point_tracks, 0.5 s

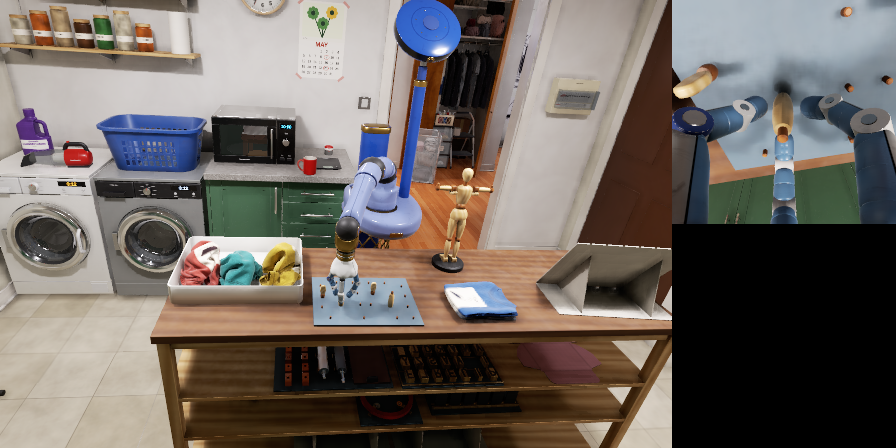R 20 238 1356, -6 89 45, 78 32 -53, 32, tips 0 -24 146, 21 12 146, -21 12 146. Base. Camera 860, 7 -90 -44
0: (343.6, 263.7, 1.302)
1: (334.9, 290.8, 1.370)
2: (347.2, 297.3, 1.342)
3: (0.000, -0.024, 0.146)
4: (0.021, 0.012, 0.146)
5: (-0.021, 0.012, 0.146)
base: (0.000, 0.000, 0.000)

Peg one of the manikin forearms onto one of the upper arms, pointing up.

0: (343.4, 266.2, 1.308)
1: (335.0, 293.3, 1.374)
2: (346.7, 299.5, 1.348)
3: (0.000, -0.022, 0.146)
4: (0.019, 0.011, 0.146)
5: (-0.019, 0.011, 0.146)
